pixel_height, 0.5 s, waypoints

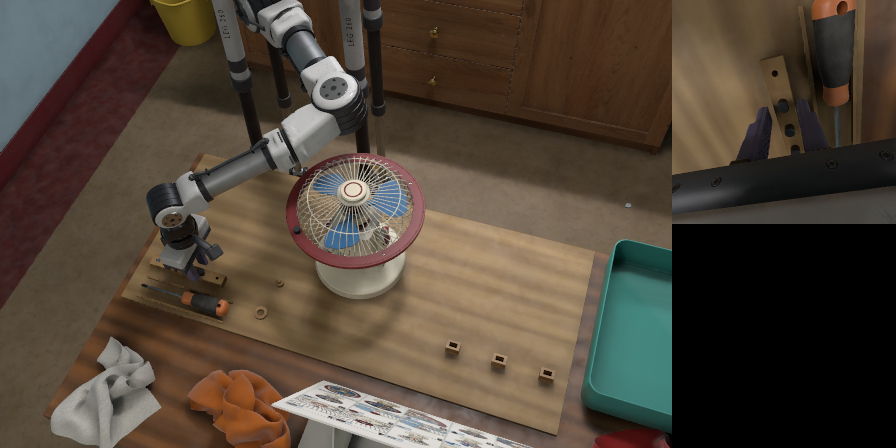R -389 1249 752, 0 100 1, -36 1 -93, 29. Base. Camera 1297, -7 83 56, 100 8 0

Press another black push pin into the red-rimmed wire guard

R198269038500500500471 B500500500
